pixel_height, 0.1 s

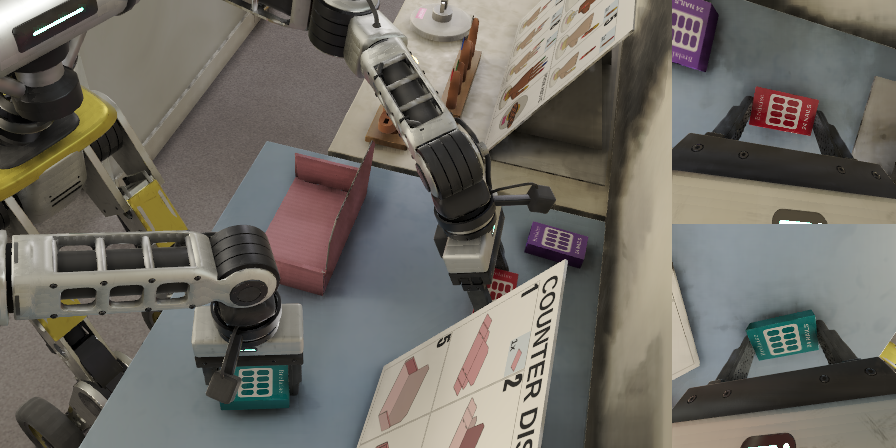R -73 722 424, 0 100 0, -100 0 -5, 77. L 219 714 556, 39 91 -12, -29 0 -96, 77. Base. Camera 753, 2 73 68, 100 -3 0

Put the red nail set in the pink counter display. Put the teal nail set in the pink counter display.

R254379040500499500497 L492277063500500500497 B500500500
